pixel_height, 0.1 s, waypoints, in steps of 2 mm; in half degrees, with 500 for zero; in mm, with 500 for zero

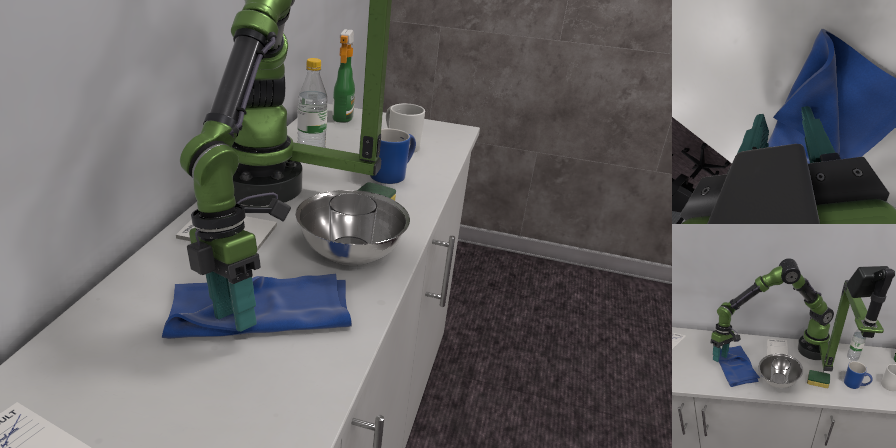R -116 566 757, 14 98 -15, -64 21 74, 44. Camera 1332, 2 48 88, 100 -4 0

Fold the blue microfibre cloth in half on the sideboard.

R234316380499501500500
